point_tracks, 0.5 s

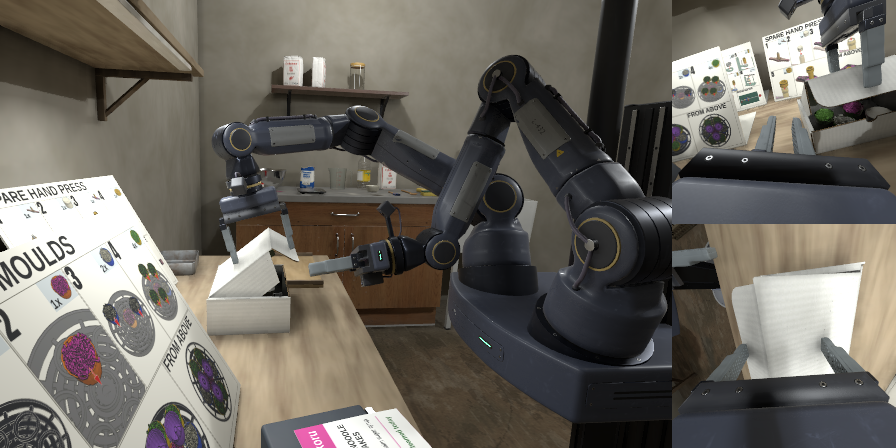R -149 53 893, 22 95 21, -96 25 -13, 105. L -35 80 773, -98 16 -11, -8 18 98, 22. Base. Camera 346, 3 -98 -17
0: (246.4, 192.1, 0.868)
1: (291.6, 241.2, 0.901)
2: (231.5, 257.0, 0.885)
10: (380.8, 256.9, 0.787)
11: (314.5, 269.2, 0.794)
12: (315.4, 267.3, 0.753)
base: (0.000, 0.000, 0.000)

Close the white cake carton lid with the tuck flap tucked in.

0: (249.8, 194.0, 0.869)
1: (289.9, 246.1, 0.902)
2: (231.8, 257.4, 0.885)
10: (380.5, 257.2, 0.787)
11: (314.3, 269.5, 0.794)
12: (315.2, 267.6, 0.752)
